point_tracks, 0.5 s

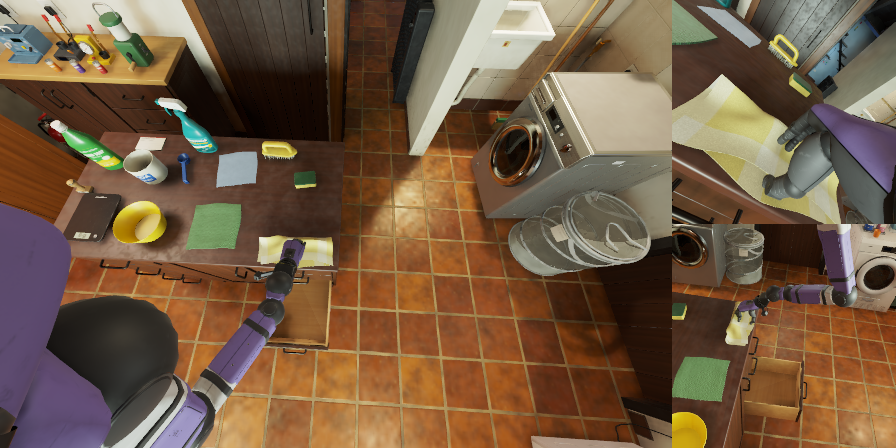R -168 112 876, 1 24 97, 9 -97 23, 45, tips 15 9 122, 21 70 124, 4 68 123, -13 68 119, -28 87 105. Base. Camera 1476, 0 -36 -93
0: (285.2, 247.8, 0.759)
1: (291.0, 260.1, 0.868)
2: (293.2, 243.5, 0.884)
3: (0.015, 0.009, 0.122)
4: (0.021, 0.070, 0.124)
5: (0.004, 0.068, 0.123)
6: (-0.013, 0.068, 0.119)
7: (-0.028, 0.087, 0.105)
base: (0.000, 0.000, 0.000)

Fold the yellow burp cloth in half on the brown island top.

0: (286.6, 245.2, 0.776)
1: (291.8, 260.3, 0.879)
2: (294.2, 244.1, 0.900)
3: (0.015, 0.009, 0.123)
4: (0.021, 0.071, 0.123)
5: (0.004, 0.067, 0.123)
